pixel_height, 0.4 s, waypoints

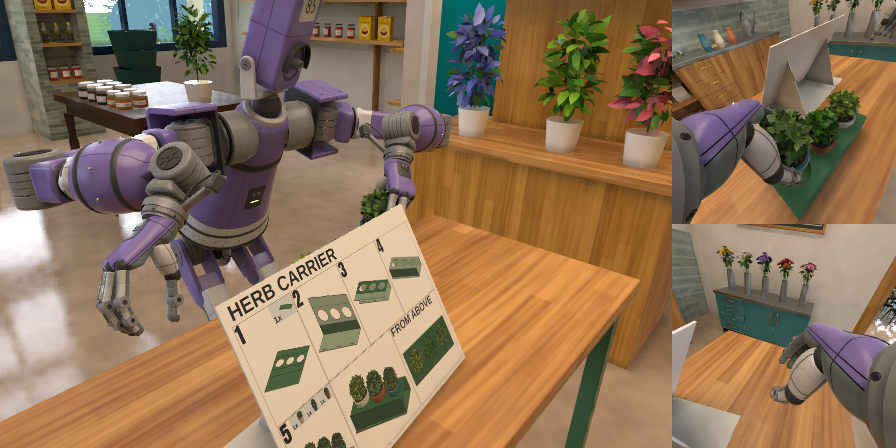R -239 387 574, 25 89 -38, -66 -14 -74, 39, tips 15 20 124, 21 74 125, 4 74 125, -13 75 121. L 94 429 1005, -38 92 -12, -33 -1 95, 67, tips 15 -9 125, 24 -90 126, 6 -91 125, -10 -44 55. Base. Camera 588, 0 40 92, 100 -1 0

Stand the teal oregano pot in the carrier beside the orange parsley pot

R153317201500500500501t500500501i500501500m500499500 L373222157499501500486t501481498i499505500m499513499r500500500 B500500500
